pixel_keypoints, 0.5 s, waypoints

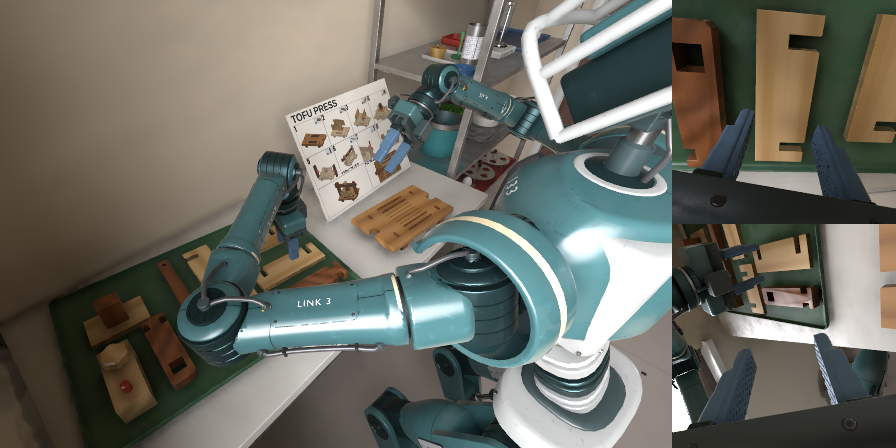R 108 -135 768, -55 83 8, 50 25 83, 50. L -108 48 788, -2 70 71, -51 -62 60, 50. Base. Camera 1448, 3 -76 -64

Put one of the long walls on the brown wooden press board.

R579336500 L450500572441539564465577546 B500500500
